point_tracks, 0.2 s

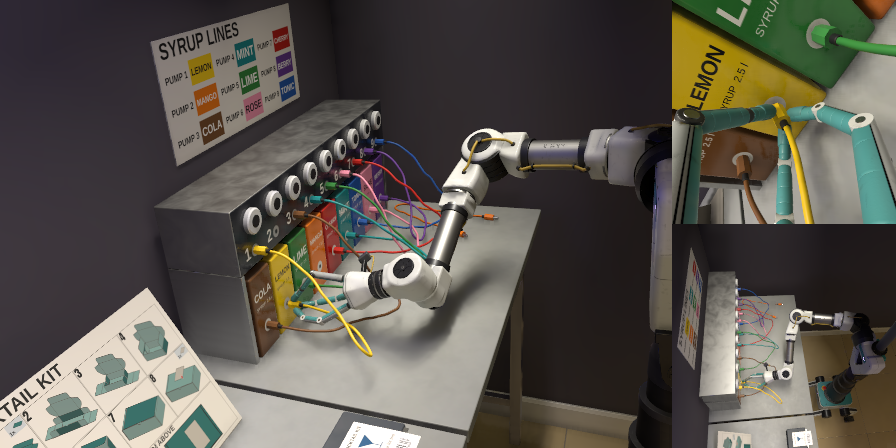R -85 183 1447, -82 26 50, 43 87 24, 11, tips 0 -16 197, 7 5 198, -8 6 198. Base. Camera 1681, -10 -91 -41
0: (341.3, 293.2, 1.386)
1: (294.2, 298.6, 1.443)
2: (300.2, 310.1, 1.451)
3: (0.000, -0.016, 0.197)
4: (0.007, 0.005, 0.198)
5: (-0.008, 0.006, 0.198)
base: (0.000, 0.000, 0.000)

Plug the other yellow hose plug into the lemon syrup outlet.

0: (338.7, 292.3, 1.390)
1: (289.2, 292.8, 1.444)
2: (300.3, 313.9, 1.457)
3: (0.000, 0.009, 0.188)
4: (-0.033, -0.015, 0.173)
5: (0.032, -0.015, 0.173)
